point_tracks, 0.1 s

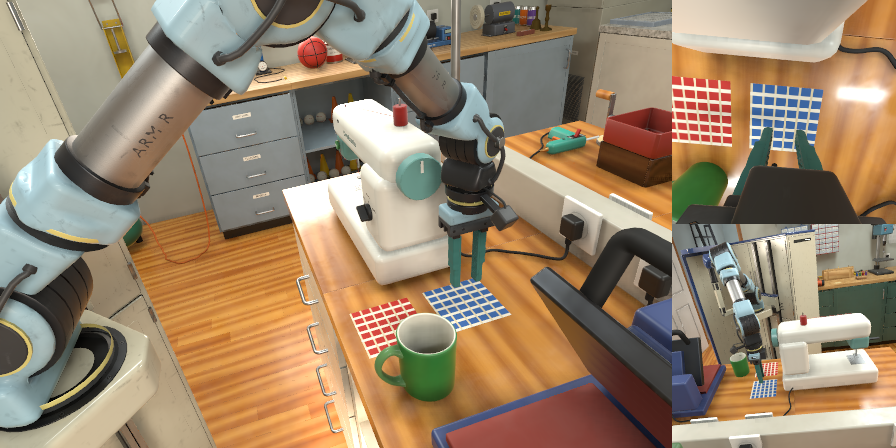R 218 87 720, 12 86 50, 96 -23 16, 28. Camera 525, -13 -86 -50
0: (467.1, 212.7, 0.660)
1: (451.8, 278.5, 0.716)
2: (477.7, 271.4, 0.724)

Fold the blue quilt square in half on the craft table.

0: (466.9, 217.2, 0.664)
1: (451.7, 282.3, 0.721)
2: (477.5, 275.1, 0.728)
